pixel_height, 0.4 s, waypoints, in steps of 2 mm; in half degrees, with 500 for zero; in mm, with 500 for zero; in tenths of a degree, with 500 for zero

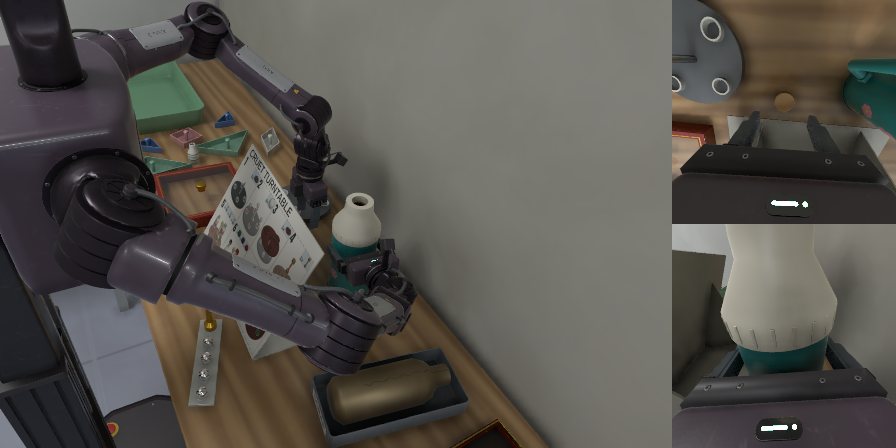R 102 775 851, -37 17 91, 93 0 38, 103. L -10 805 988, 0 100 0, 45 0 -89, 68. Base. Camera 1697, 5 64 76, 100 -8 0

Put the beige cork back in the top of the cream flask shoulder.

R353244461500500500490 L306233413500499500500 B500500500
